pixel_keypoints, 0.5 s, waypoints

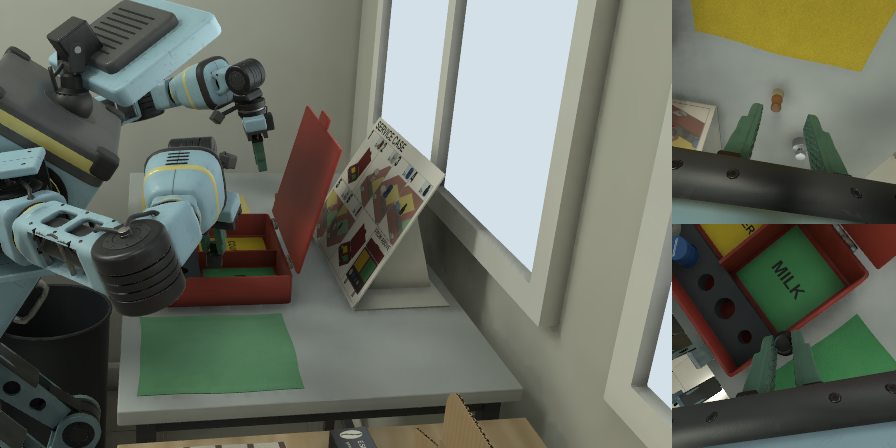R -215 37 1454, 4 67 74, 97 14 -18, 17. L -177 -145 1953, 13 91 40, -20 -37 91, 45. Base. Camera 1533, 7 -93 -36

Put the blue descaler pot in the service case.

R342433604334497594351497602 L467351547471411548480423551 B500500500
